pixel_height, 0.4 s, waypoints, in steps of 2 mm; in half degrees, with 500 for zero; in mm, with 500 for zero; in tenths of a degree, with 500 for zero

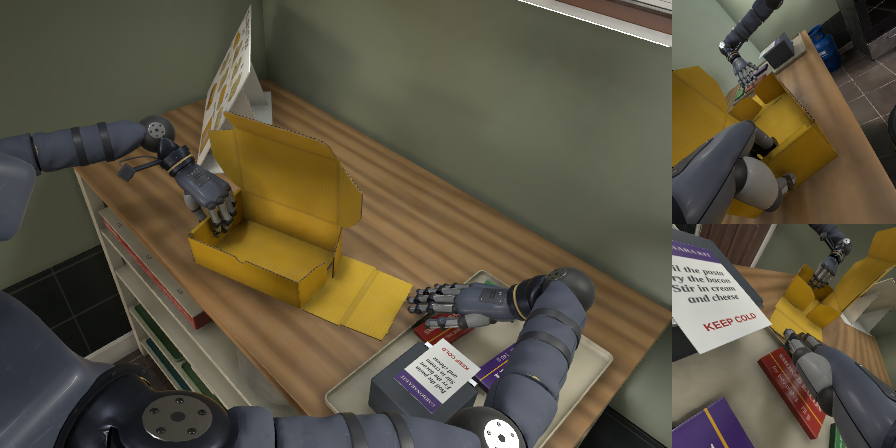R 242 763 574, -11 99 6, -87 -13 47, 29, tips 55 104 74, 27 143 97, 4 153 103, -18 145 97, -40 122 87. L -232 733 813, 14 99 -7, -83 15 53, 3, tips 15 -37 121, 19 -55 125, 4 -55 124, -12 -54 121, -28 -55 109. Base. Camera 1653, 2 66 75, 100 -3 0

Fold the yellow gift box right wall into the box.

R459336445500500500499t500500500i500501499m500500500r500500500l500500499 L212231457489498485497t504473487i501519490m501508496r500505498l501502499 B500500500
